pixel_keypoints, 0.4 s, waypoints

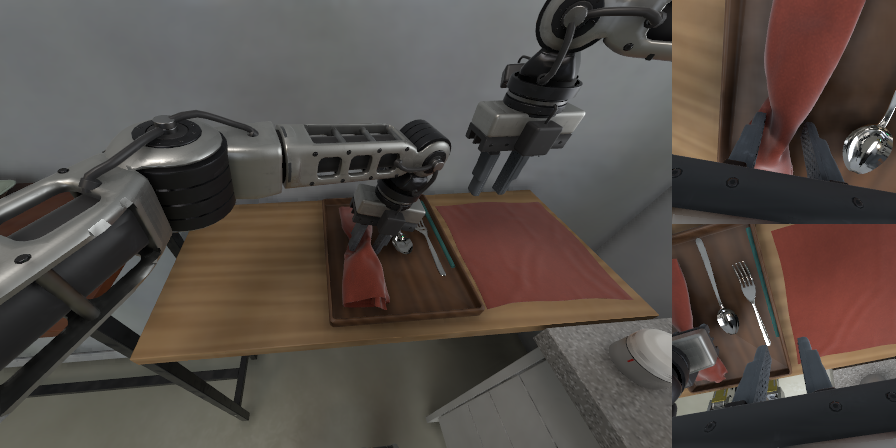R 240 -60 391, 0 70 71, 100 -6 5, 30. L 57 41 482, -29 69 66, 95 15 25, 39. Base. Head -5 45. Camera 397, 0 -71 -71

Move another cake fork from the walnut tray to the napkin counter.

R692323500 L546418403549503424513503437 B500500500
